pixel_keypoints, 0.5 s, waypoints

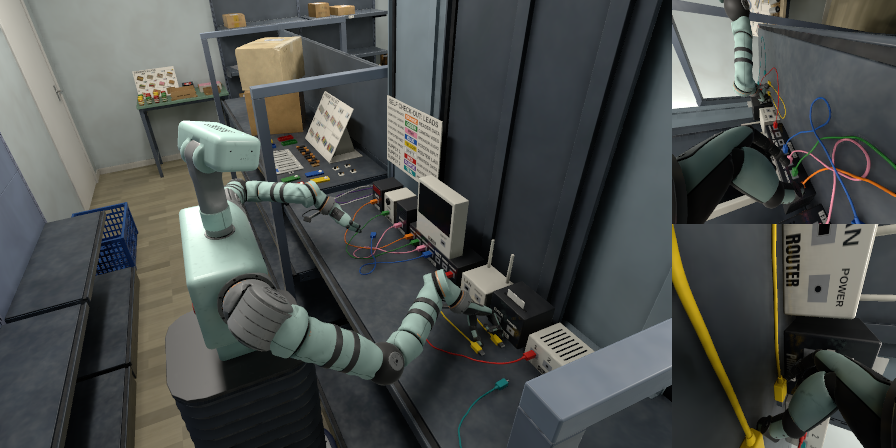R 413 307 1098, 31 93 -18, 93 -25 27, 34, tips 13 8 104, 12 71 105, 5 37 63. L 68 15 1408, 61 36 71, -58 -41 71, 14, tips 13 -20 104, 13 -58 105, 5 -36 62. Base. Camera 882, -7 -84 -53

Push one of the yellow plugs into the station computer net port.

R637605501646674502659666500t500507500i500491500m500500500 L497486500517503498521507503t500500500i500500500m500500500 B500500500
